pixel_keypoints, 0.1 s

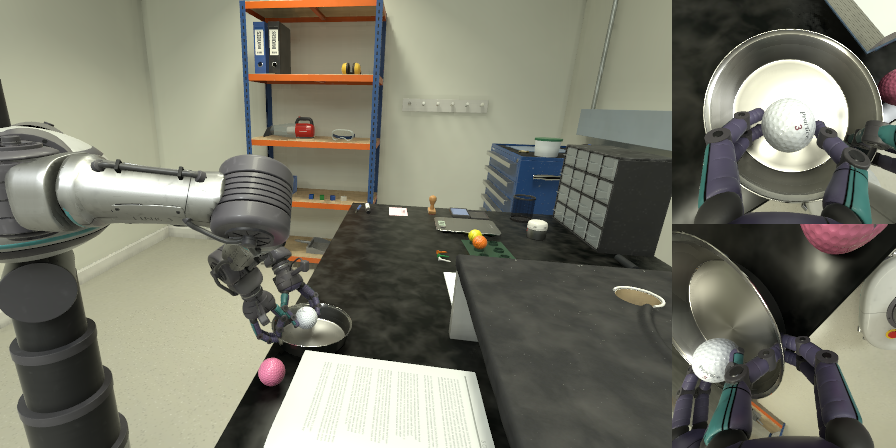R -110 202 690, 32 84 44, -83 47 -29, 0, tips 0 -5 95, 8 2 96, -8 2 96. L -57 178 732, 47 86 -18, -67 22 -71, 37, tips 0 28 96, 8 -21 97, -8 -20 97. Camera 433, 2 -95 -30

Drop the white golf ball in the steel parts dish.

R411589500444659500434669500t500529472i500474479m500475481 L442555501462644508477630494t500496500i500504499m500503500
